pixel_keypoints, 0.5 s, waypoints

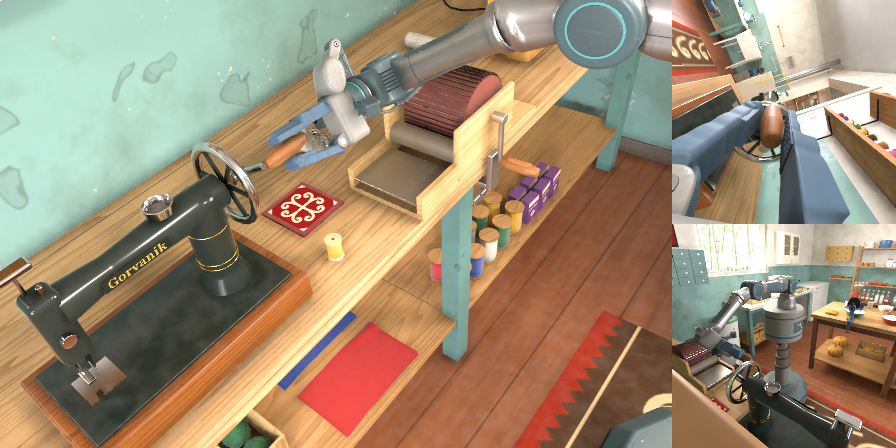R -82 -123 889, -69 50 -52, -47 -86 -20, 27. Camera 772, -13 -73 -67

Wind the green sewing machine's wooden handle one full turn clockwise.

R478316518413339515405327560
